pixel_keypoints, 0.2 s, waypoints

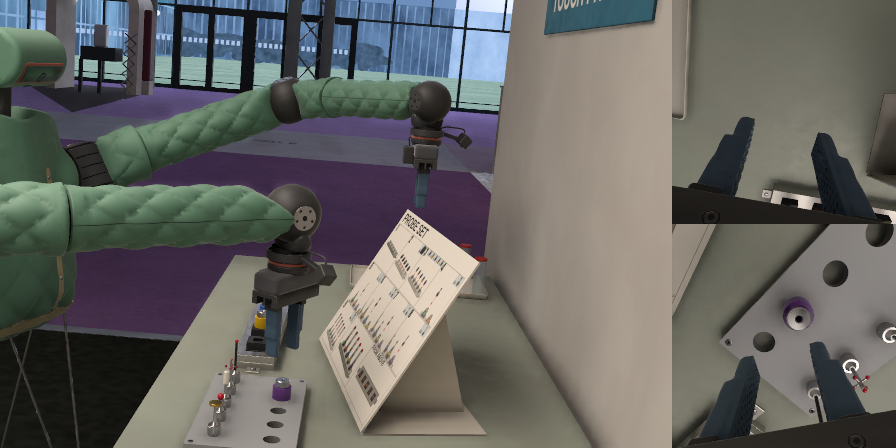R -83 187 1359, -8 98 19, -55 12 -82, 40. L 178 -50 1857, -8 98 19, -4 18 -98, 46. Base. Camera 1375, 8 -98 -19

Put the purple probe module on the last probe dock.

R453587486459693486435706486 L588380500583467500582460500 B500500500
